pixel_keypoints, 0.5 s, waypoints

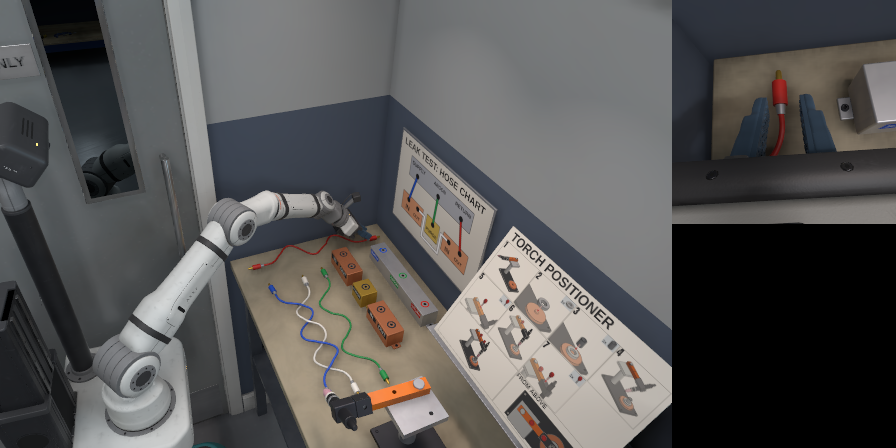R 97 28 1727, 65 38 66, 39 58 -72, 26. Camera 1975, 4 -78 -62

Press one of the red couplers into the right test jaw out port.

R512495515531509514537521514
